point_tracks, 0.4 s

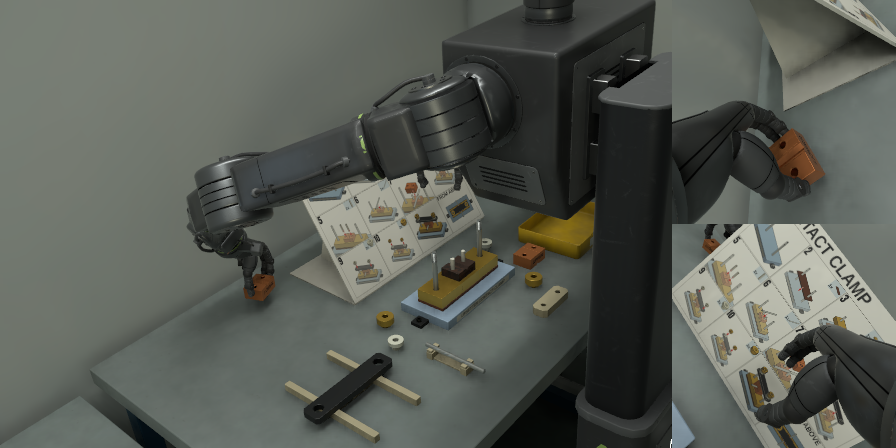R 209 -82 1505, 8 87 49, -91 -13 39, 55, tips 13 5 105, 20 73 105, 5 73 106, -9 34 55, -18 33 50. L -150 113 1463, 10 89 45, -38 45 -81, 48, tips 13 -7 105, 21 -68 106, 6 -68 105, -8 -34 51, -18 -33 45. Base. Camera 832, -11 -87 -48
0: (438.4, 126.6, 1.446)
1: (457.7, 184.3, 1.490)
2: (421.5, 180.1, 1.519)
3: (0.013, 0.005, 0.105)
4: (0.020, 0.073, 0.105)
5: (0.005, 0.073, 0.106)
6: (-0.009, 0.034, 0.055)
7: (-0.018, 0.033, 0.050)
10: (248.8, 226.6, 1.409)
11: (249.8, 290.3, 1.435)
12: (266.0, 272.3, 1.490)
13: (0.013, -0.007, 0.105)
14: (0.021, -0.068, 0.106)
15: (0.006, -0.068, 0.105)
16: (-0.008, -0.034, 0.051)
17: (-0.018, -0.033, 0.045)
base: (0.000, 0.000, 0.000)

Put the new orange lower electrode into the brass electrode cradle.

0: (438.7, 126.5, 1.445)
1: (458.0, 184.3, 1.489)
2: (421.7, 180.1, 1.519)
4: (0.020, 0.074, 0.105)
5: (0.005, 0.074, 0.106)
7: (-0.017, 0.033, 0.050)
10: (264.0, 226.6, 1.323)
11: (262.7, 291.2, 1.359)
12: (282.7, 277.7, 1.395)
13: (0.015, -0.035, 0.100)
14: (0.019, -0.053, 0.103)
15: (0.005, -0.054, 0.102)
16: (-0.008, -0.035, 0.048)
17: (-0.018, -0.034, 0.043)
